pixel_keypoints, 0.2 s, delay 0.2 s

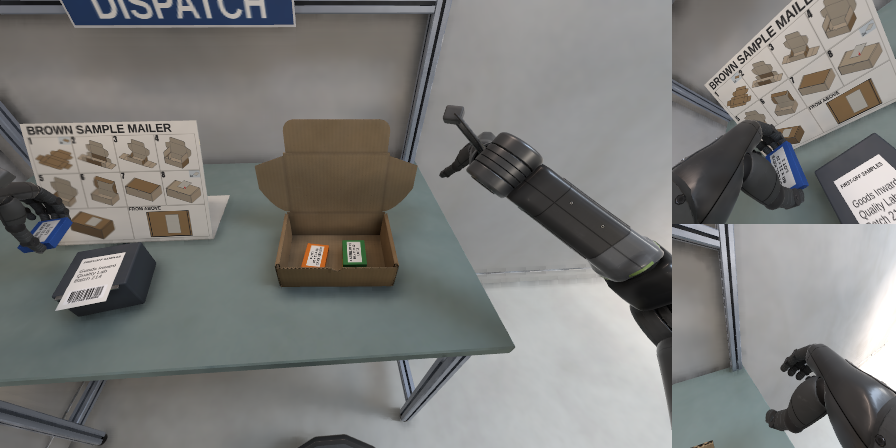R 267 -137 589, -18 13 97, 73 -65 22, 60, tips 15 9 125, 21 84 125, 4 85 125, -12 85 122, -27 83 111. L -554 12 511, -1 72 69, 22 67 -70, 67, tips 16 -5 125, 21 -87 125, 4 -87 125, -13 -87 122, -27 -84 109. Base. Head -4 40. Camera 492, 0 -72 -69

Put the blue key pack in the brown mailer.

R659372500607421501628393499t500499500i500500500r500500500l499504499 L219422491255522502273484484t500477498i500513499m500507499r500503500l500500500 B500500500
